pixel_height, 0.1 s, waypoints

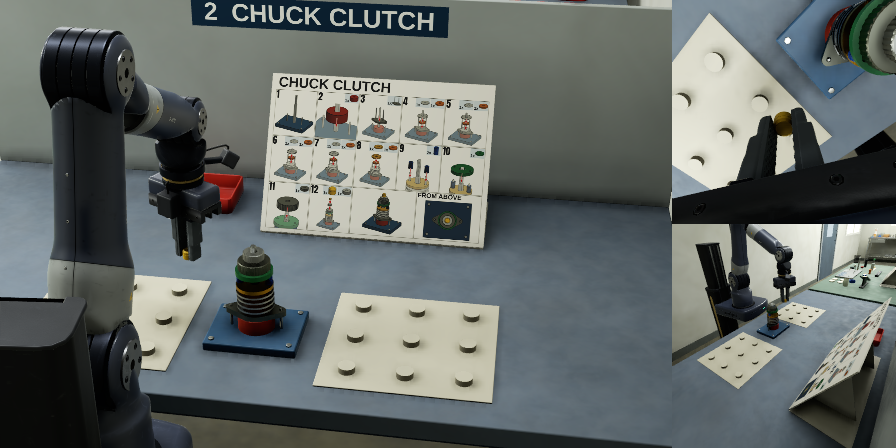R -237 871 1544, 0 100 1, 80 1 -59, 17. Base. Camera 1012, 0 47 88, 100 0 0

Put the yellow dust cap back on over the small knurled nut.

R229227191499495500490 B500500500
